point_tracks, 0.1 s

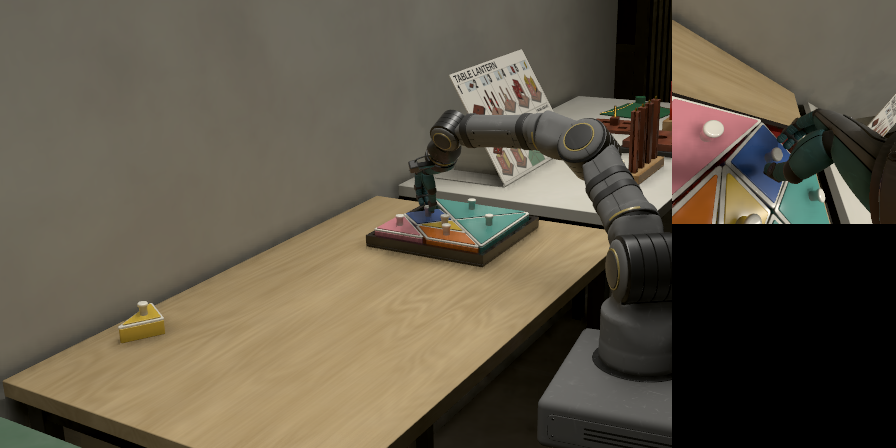R 191 -42 2109, 7 92 38, -29 -35 89, 32, tips 12 17 105, 17 62 105, 4 62 105. Base. Camera 1497, -4 -95 -31
0: (424.4, 148.5, 2.063)
1: (430.9, 207.1, 2.086)
2: (421.7, 198.9, 2.132)
3: (0.012, 0.017, 0.105)
4: (0.017, 0.062, 0.105)
5: (0.004, 0.062, 0.105)
base: (0.000, 0.000, 0.000)

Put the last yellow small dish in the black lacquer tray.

0: (424.3, 136.8, 2.056)
1: (430.9, 195.7, 2.078)
2: (421.6, 187.7, 2.125)
3: (0.013, 0.017, 0.105)
